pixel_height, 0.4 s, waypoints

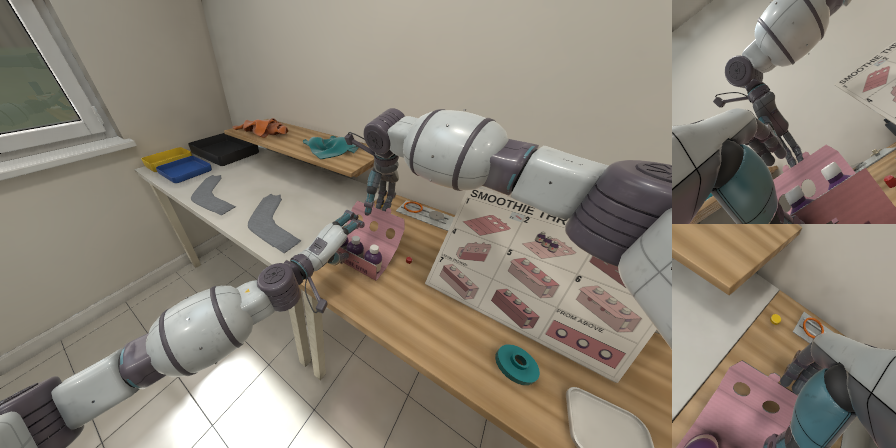R 125 432 643, -21 94 -27, 57 34 75, 69, tips 21 13 153, 29 103 155, 6 103 155. L 43 473 530, 51 53 68, -35 85 -39, 85, tips 21 -5 153, 30 -111 154, 6 -111 154. Base. Head 9 38. Camera 583, 0 61 79, 100 0 0

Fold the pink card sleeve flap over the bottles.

R365208175499500500499t500500500i501499499m500500500 L341246114522516523497t500497500i500501500m500500500 B500500500 E499500
